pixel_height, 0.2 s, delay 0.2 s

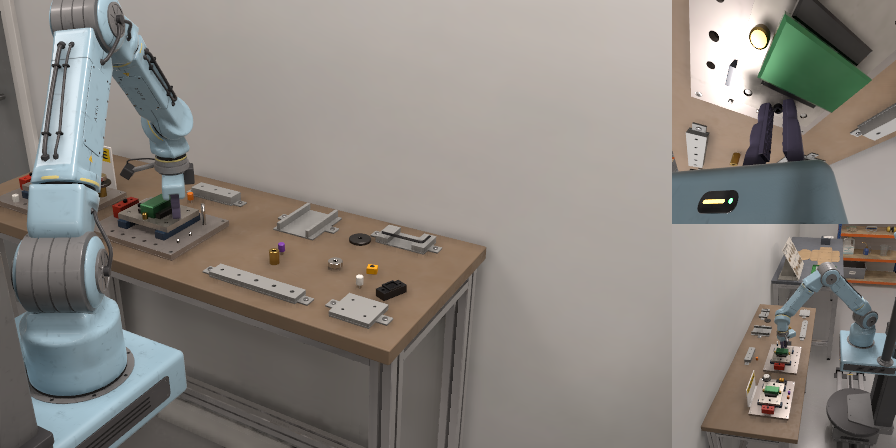R -336 686 1497, 0 100 0, -20 0 98, 12. Base. Camera 743, 0 43 90, 100 0 0

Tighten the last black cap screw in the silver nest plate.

R173209057500404500500
